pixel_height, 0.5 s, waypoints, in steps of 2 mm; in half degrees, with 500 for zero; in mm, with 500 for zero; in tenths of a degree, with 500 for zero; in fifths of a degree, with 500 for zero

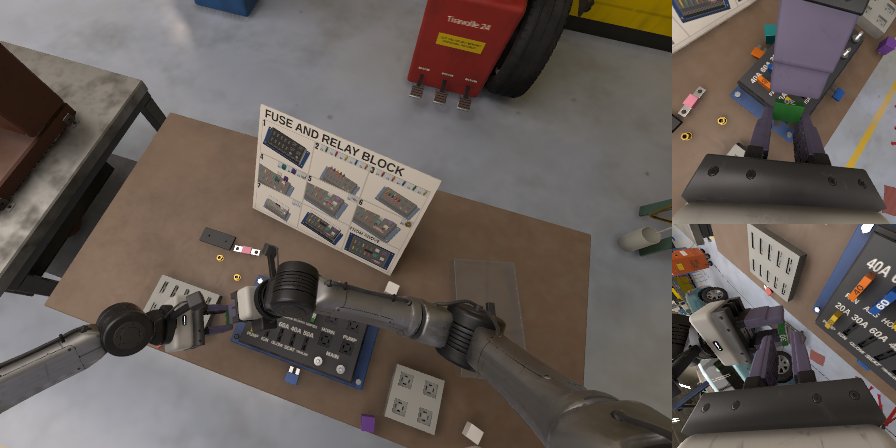R -187 647 65, -69 71 -14, 69 71 14, 19. L -234 683 55, 70 70 14, 20 0 -98, 28. Base. Head -11 69. Camera 1660, 0 93 36, 100 0 0

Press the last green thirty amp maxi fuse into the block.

R235314500 L222318489500500500472 B500500500 E500500
